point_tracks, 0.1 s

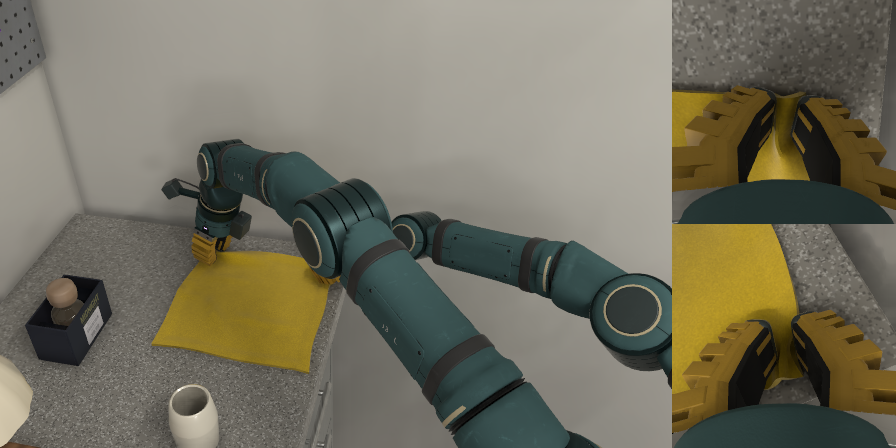R -17 68 1148, -70 26 66, 46 -54 70, 12. L -216 43 1186, -22 70 68, 43 -55 71, 13. Camera 782, 0 -79 -62
0: (378.1, 246.7, 1.069)
1: (320.6, 269.0, 1.137)
2: (329.6, 257.8, 1.160)
10: (218.7, 197.8, 1.105)
11: (216.7, 242.4, 1.198)
12: (206.0, 253.4, 1.174)

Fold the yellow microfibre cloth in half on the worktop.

0: (378.0, 248.0, 1.071)
1: (321.3, 269.9, 1.141)
2: (329.4, 259.7, 1.161)
10: (218.6, 198.5, 1.106)
11: (215.8, 243.9, 1.197)
12: (207.3, 252.7, 1.178)
